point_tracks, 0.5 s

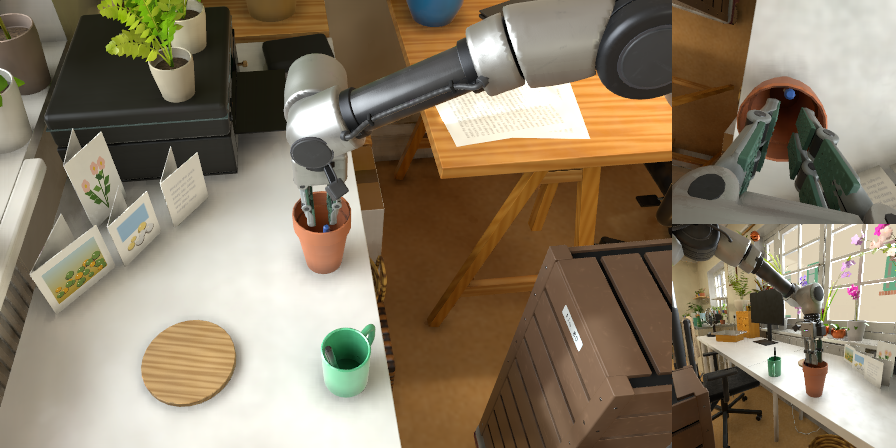R -25 -28 988, 0 59 81, -100 8 -5, 22. Camera 871, -1 -66 -75
0: (318.0, 156.8, 0.891)
1: (332.6, 205.1, 0.989)
2: (307.4, 207.2, 0.987)

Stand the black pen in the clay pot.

0: (317.1, 128.1, 0.840)
1: (332.8, 181.8, 0.939)
2: (306.2, 183.4, 0.937)
